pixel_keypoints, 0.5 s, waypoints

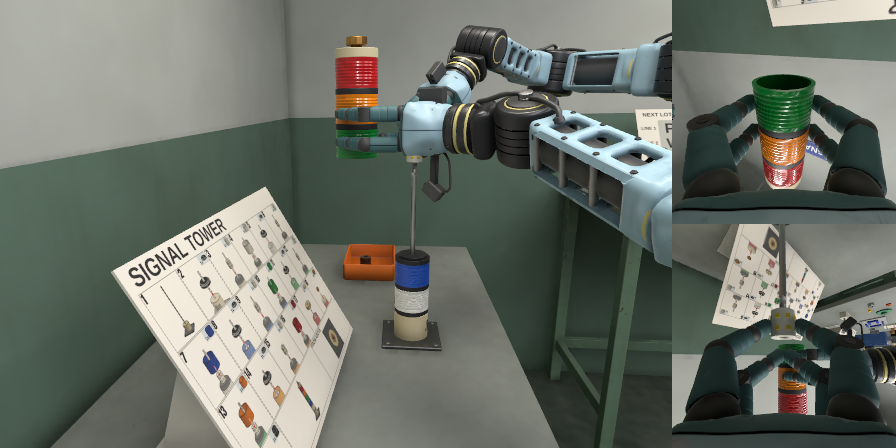R 121 -131 747, -58 77 -27, 61 19 -77, 20, tips 19 -18 130, 19 17 130, -19 5 128, -19 -6 128. L 33 -133 651, -81 -13 57, -58 22 -78, 52, tips 19 34 131, 19 -34 131, -19 -34 131, -19 34 131. Base. Camera 407, -2 -97 -25

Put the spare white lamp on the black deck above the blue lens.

R611380530568458524579462540t500512496i500479491m500488494r500512494 L604357500511356509533352491t500484497i500525493m500525493r500474493 B500500500
